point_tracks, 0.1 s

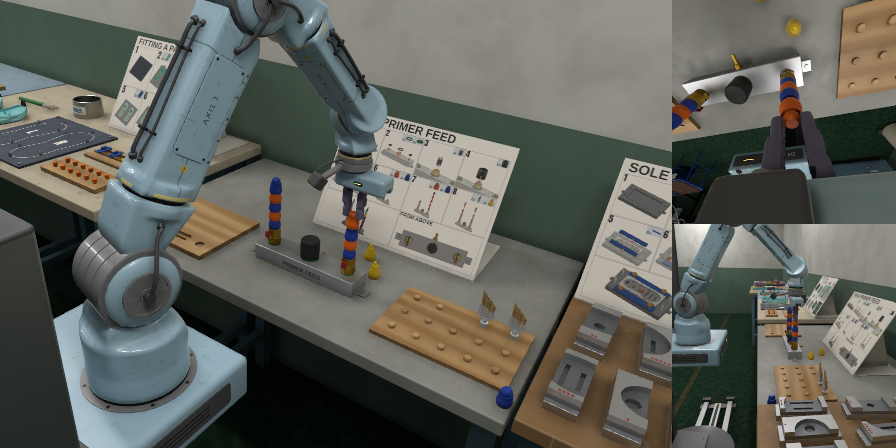R 26 -27 1080, -7 88 47, 84 31 -45, 17. Base. Camera 662, 7 -88 -47
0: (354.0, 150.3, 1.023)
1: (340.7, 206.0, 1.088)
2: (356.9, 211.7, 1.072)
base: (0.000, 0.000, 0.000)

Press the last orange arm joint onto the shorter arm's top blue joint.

0: (354.0, 152.9, 1.026)
1: (342.4, 209.0, 1.089)
2: (354.7, 213.3, 1.076)
